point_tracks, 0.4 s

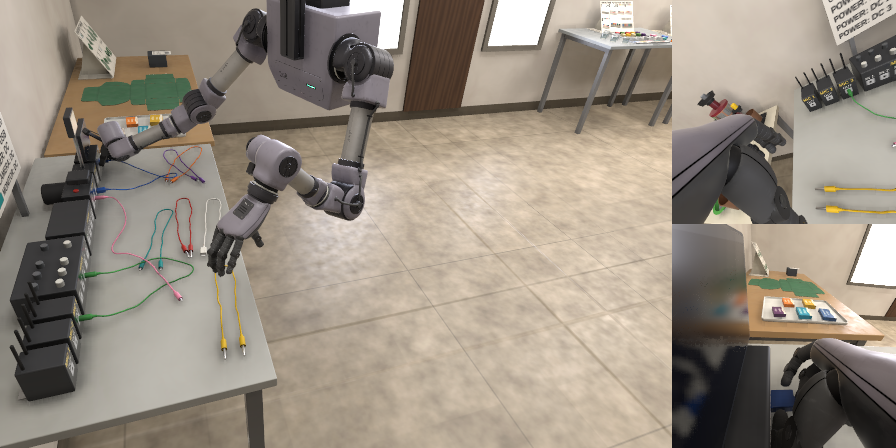R -876 -235 1757, -52 70 49, 5 -54 84, 16, tips 16 25 108, 23 69 110, 5 43 74, -11 40 66, -27 38 59. L -213 63 999, -6 82 57, 72 -36 60, 96, tips 15 12 123, 26 -106 124, 5 -106 125, -16 -106 122, -40 -102 103. Base. Camera 897, 6 -82 -57
0: (113.6, 136.2, 1.699)
1: (102.2, 163.2, 1.742)
2: (106.6, 159.2, 1.772)
3: (0.016, 0.025, 0.108)
4: (0.023, 0.069, 0.110)
5: (0.005, 0.043, 0.074)
6: (-0.011, 0.040, 0.066)
7: (-0.027, 0.038, 0.059)
10: (232.8, 205.5, 0.930)
11: (258.2, 241.8, 1.033)
12: (212.8, 263.3, 0.964)
13: (0.015, 0.012, 0.123)
14: (0.026, -0.106, 0.124)
15: (0.005, -0.106, 0.125)
16: (-0.016, -0.106, 0.122)
17: (-0.040, -0.102, 0.103)
base: (0.000, 0.000, 0.000)

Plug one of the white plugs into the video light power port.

0: (111.2, 127.7, 1.682)
1: (102.7, 156.3, 1.730)
2: (107.2, 152.0, 1.760)
3: (0.015, 0.025, 0.109)
6: (-0.012, 0.040, 0.066)
10: (232.7, 205.5, 0.930)
11: (258.2, 241.8, 1.033)
12: (212.7, 263.3, 0.964)
14: (0.026, -0.105, 0.124)
